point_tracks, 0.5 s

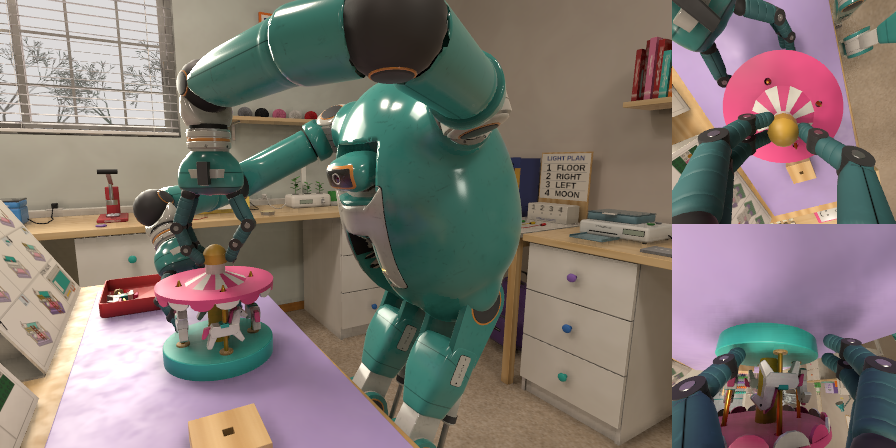R -216 151 657, 54 77 -34, 62 -9 78, 86, tips 0 -52 146, 12 51 146, -12 51 147. L -178 42 575, 1 99 16, 100 -1 4, 24, tips 0 22 145, 12 -19 146, -12 -20 146. Base. Camera 298, 0 -99 -16
0: (177.9, 255.6, 0.698)
1: (177.5, 321.6, 0.616)
2: (232.5, 304.5, 0.699)
3: (0.000, -0.052, 0.146)
4: (0.012, 0.051, 0.146)
5: (-0.012, 0.051, 0.147)
10: (209.8, 169.3, 0.555)
11: (229.6, 251.3, 0.575)
12: (199.2, 251.7, 0.574)
13: (0.000, 0.022, 0.145)
14: (0.012, -0.019, 0.146)
15: (-0.012, -0.020, 0.146)
base: (0.000, 0.000, 0.000)

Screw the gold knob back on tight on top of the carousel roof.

0: (177.5, 259.7, 0.698)
1: (178.7, 327.0, 0.620)
2: (233.0, 307.6, 0.701)
3: (0.000, -0.051, 0.146)
10: (208.9, 169.3, 0.554)
11: (227.5, 252.8, 0.566)
12: (199.9, 250.6, 0.581)
13: (0.000, 0.025, 0.145)
14: (0.012, -0.021, 0.146)
15: (-0.012, -0.022, 0.146)
